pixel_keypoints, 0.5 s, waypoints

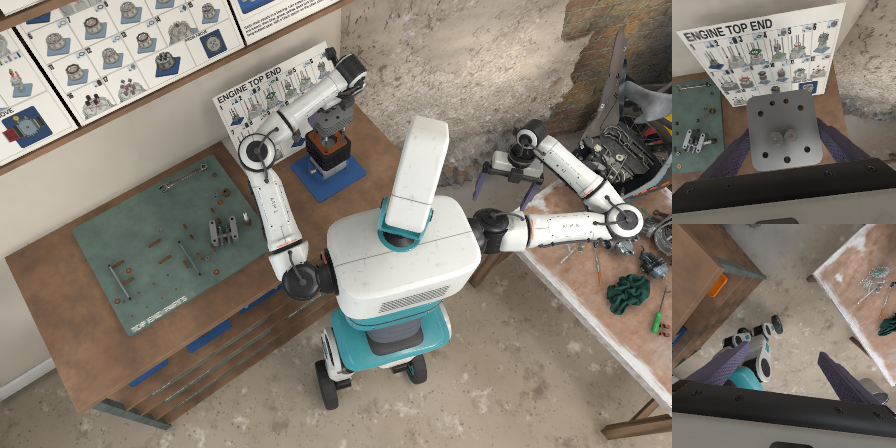R 480 -69 1485, -7 62 78, 97 23 -9, 128. L -21 -321 1455, -22 18 96, 81 -52 28, 108. Base. Camera 1465, 2 -45 -89

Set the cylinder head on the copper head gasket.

R675421499636456499686472500 L501311503509322502476350504
